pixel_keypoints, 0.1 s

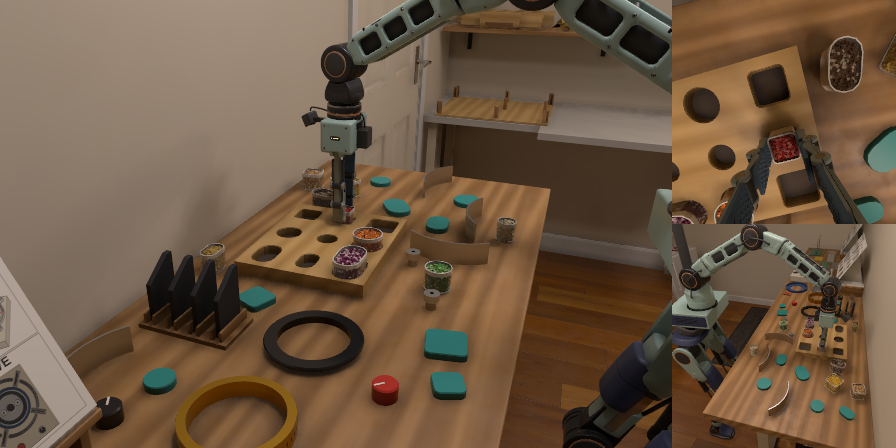R 14 -34 1158, 0 91 41, 35 -38 85, 35. Base. Camera 496, 0 -91 -41

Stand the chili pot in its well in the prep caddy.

R507386500499483493513464507
